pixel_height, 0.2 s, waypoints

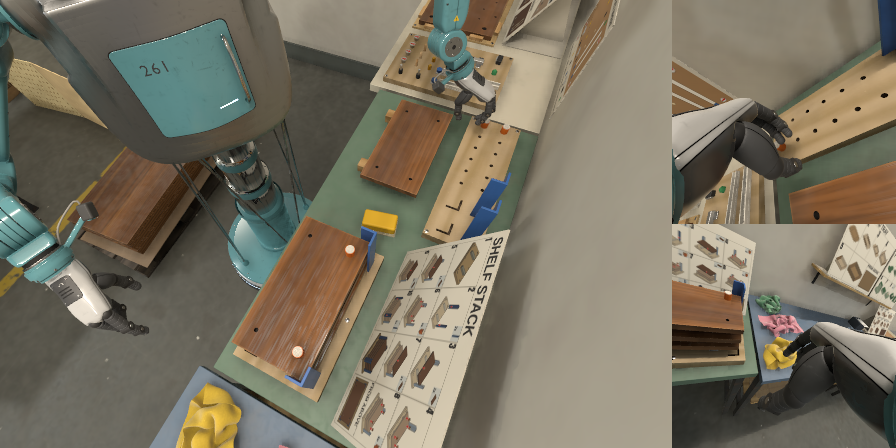R -392 587 140, 24 97 7, 42 -3 -91, 50, tips 15 2 124, 15 91 126, 6 43 74. L 312 710 667, 0 100 0, -98 0 22, 35, tips 14 -22 124, 24 -72 125, 6 -71 126. Base. Camera 808, -6 89 45, 100 6 0

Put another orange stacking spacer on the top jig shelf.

R137307221500500500499t500500500i501500499m500500500 L472115095500499500501t501501500i500500500m500499500 B500500500
